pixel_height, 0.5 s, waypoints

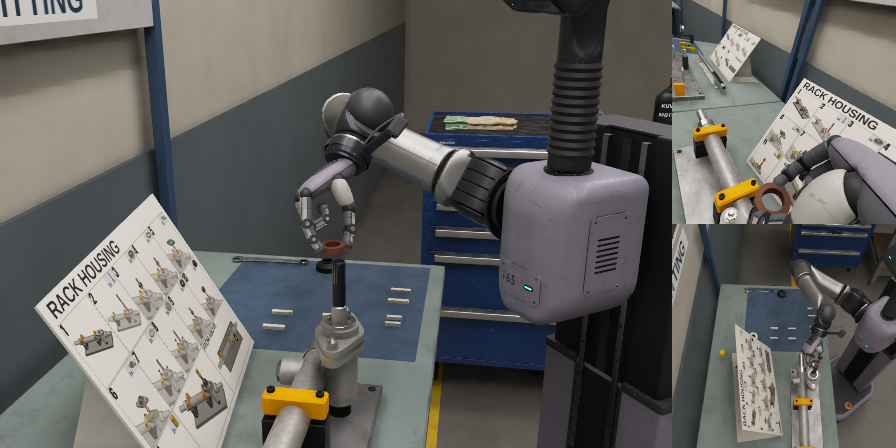R -9 310 860, 19 85 -49, -93 0 -36, 17, tips 13 18 104, 13 57 106, 6 37 53, -8 36 47. Base. Camera 572, 0 31 95, 100 1 0

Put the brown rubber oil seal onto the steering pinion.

R336245259500500500486t501505500i500495499m500500502r500500502 B500500500
